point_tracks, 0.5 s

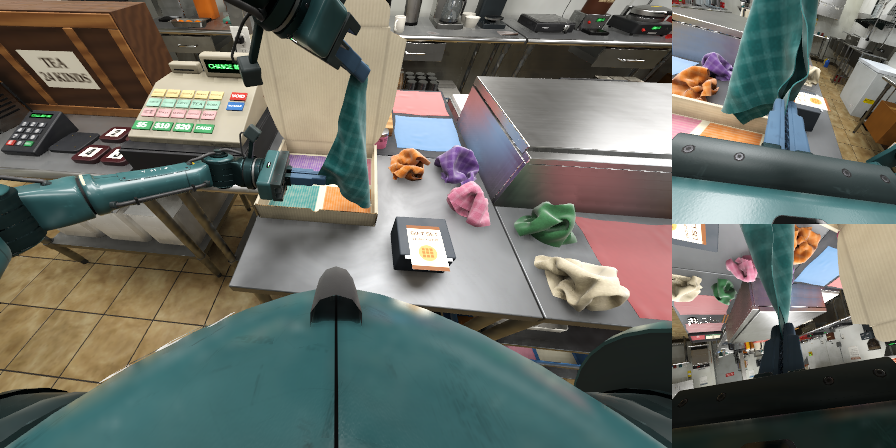R 34 -229 333, 65 5 76, -53 -68 50, 2. L -33 -98 481, 100 7 5, -3 79 -61, 2. Base. Head 0 52. Camera 496, 0 -62 -79
0: (293.4, 6.4, 0.242)
1: (362.0, 71.6, 0.327)
2: (353.3, 66.7, 0.338)
10: (263.1, 172.8, 0.476)
11: (319.2, 180.8, 0.475)
12: (319.9, 174.0, 0.488)
base: (0.000, 0.000, 0.000)
head: (0.001, 0.908)

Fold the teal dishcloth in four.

0: (308.0, 5.0, 0.233)
1: (363.5, 91.0, 0.325)
2: (357.0, 84.8, 0.335)
10: (244.7, 156.1, 0.423)
11: (305.9, 177.6, 0.446)
12: (307.1, 171.1, 0.458)
head: (-0.002, 0.906)
